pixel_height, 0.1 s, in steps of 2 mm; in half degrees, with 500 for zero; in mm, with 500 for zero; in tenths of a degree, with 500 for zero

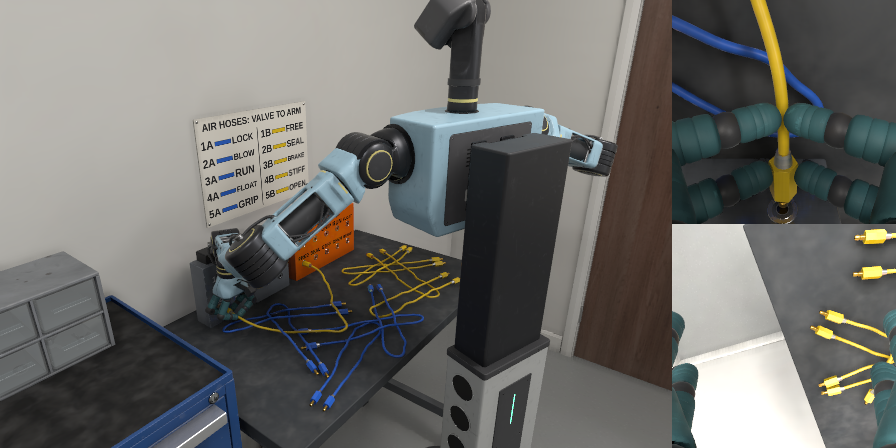R 432 518 1420, 0 100 0, -84 0 -54, 112, tips 19 -66 131, 19 66 131, -19 66 131, -19 -66 131. L -284 693 1077, -2 100 2, -64 0 -77, 0, tips 19 7 109, 19 -9 109, -19 -13 109, -19 14 109. Base. Camera 1549, -1 37 93, 100 2 0

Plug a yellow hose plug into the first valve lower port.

R475206516t500500500i500500500m500500500r500500500 L229316428500500500499t500496497i500504497m500504497r500496498 B500500500
